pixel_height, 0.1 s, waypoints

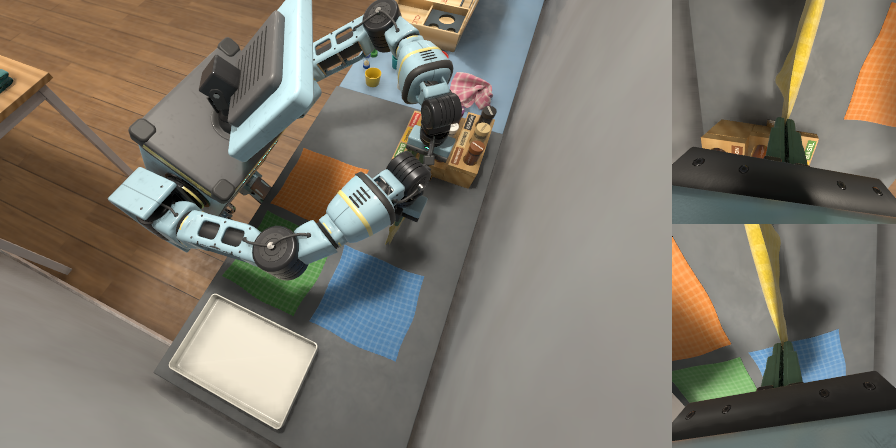R 125 772 393, 0 100 0, 88 0 -47, 2. L 217 773 565, 0 100 0, -88 0 47, 2. Base. Camera 927, -4 89 45, 100 4 0

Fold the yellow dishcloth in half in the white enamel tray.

R395219155500499499498 L422165154500499499498 B500500500
